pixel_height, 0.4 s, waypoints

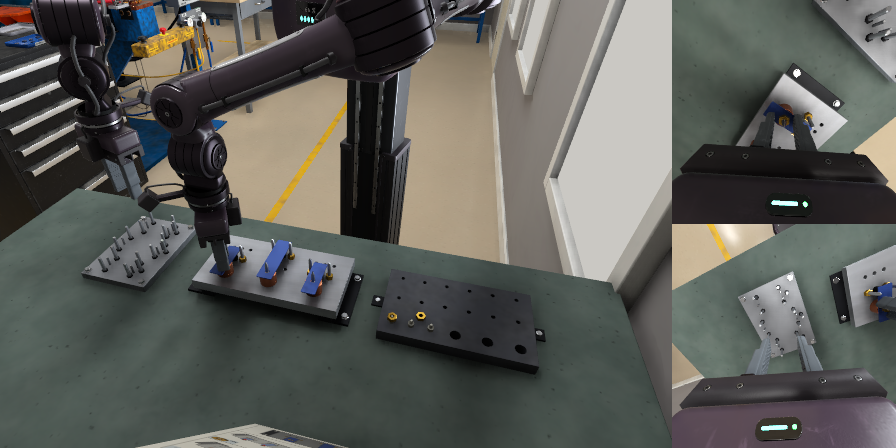R -387 411 638, 0 100 0, 84 0 -55, 38. L -203 495 539, 0 100 0, -25 0 97, 26. Base. Camera 571, 0 61 79, 100 0 0

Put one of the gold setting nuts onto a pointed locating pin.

R126187160500500500500 L221255079500500500496 B500500500
